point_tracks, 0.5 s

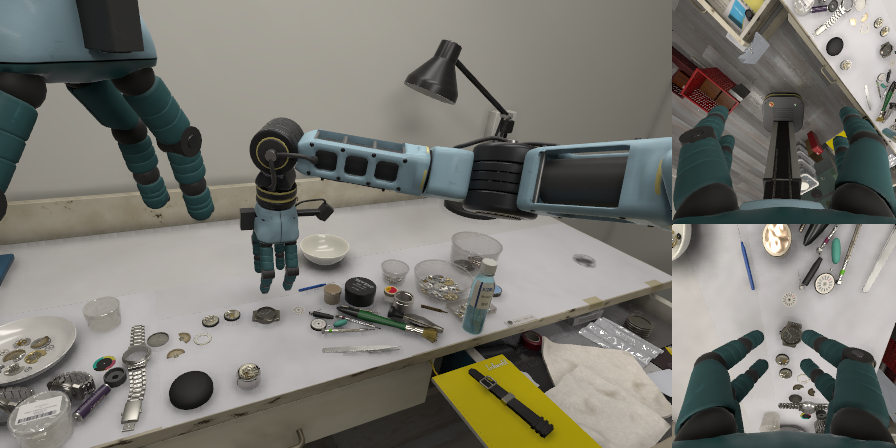R -104 82 662, -11 87 49, 33 50 -80, 38, tips 19 -28 131, 19 26 131, -19 27 132, -19 -26 131. L -130 6 208, -7 90 43, 37 -38 85, 112, tips 19 66 131, 19 -66 131, -19 -66 131, -19 66 131. Camera 451, 7 -90 -43
0: (274.8, 208.8, 0.603)
1: (268.7, 262.5, 0.685)
2: (275.7, 283.5, 0.638)
3: (0.019, -0.028, 0.131)
4: (0.019, 0.026, 0.131)
5: (-0.019, 0.027, 0.132)
6: (-0.019, -0.026, 0.131)
10: (23.3, -37.9, 0.156)
11: (175.3, 194.3, 0.263)
12: (-69.5, 304.9, 0.152)
13: (0.019, 0.066, 0.131)
14: (0.019, -0.066, 0.131)
15: (-0.019, -0.066, 0.131)
16: (-0.019, 0.066, 0.131)

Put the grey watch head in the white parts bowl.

0: (265.9, 218.2, 0.605)
1: (267.6, 272.8, 0.687)
2: (265.2, 296.5, 0.626)
3: (0.019, -0.032, 0.131)
4: (0.019, 0.032, 0.131)
5: (-0.019, 0.032, 0.131)
6: (-0.019, -0.032, 0.131)
10: (23.3, -37.5, 0.156)
11: (175.2, 194.2, 0.264)
12: (-69.2, 304.7, 0.152)
